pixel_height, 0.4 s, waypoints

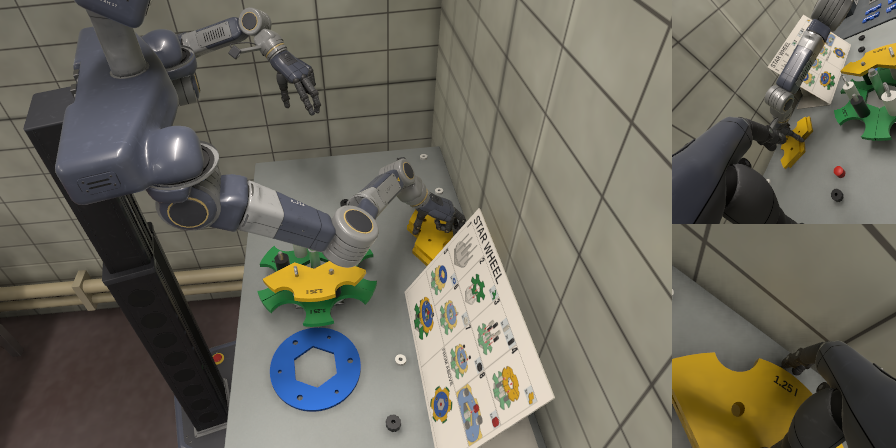R 202 948 948, -1 100 0, 100 1 5, 96, tips 15 -9 124, 24 103 125, 6 103 125, -10 40 66, -21 39 60. L -144 662 1143, 15 98 -15, -70 21 68, 96, tips 15 9 124, 24 -103 125, 7 -103 125, -10 -40 66, -21 -39 60. Base. Camera 974, -5 69 72, 100 7 0

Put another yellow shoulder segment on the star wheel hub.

R436228026500500500483t500508501i500492500m500491501r500500500l500500500 L299105312t500500501i500500501m500500500r500500500l500500500 B500500500
